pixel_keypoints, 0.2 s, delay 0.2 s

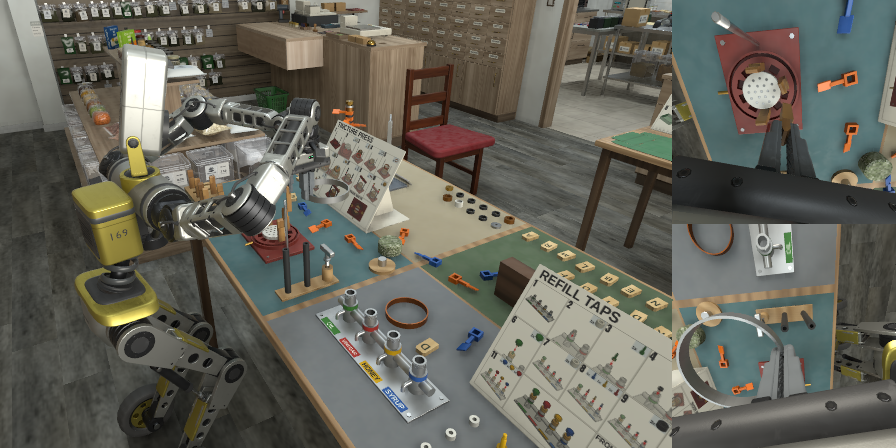R -72 -75 1218, 0 88 48, -79 30 -54, 3. L -152 -113 1518, 0 88 48, 98 -10 19, 8. Base. Camera 817, 0 -88 -48

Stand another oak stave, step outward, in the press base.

R469386500473452498468455502 L450414516454466515448467516
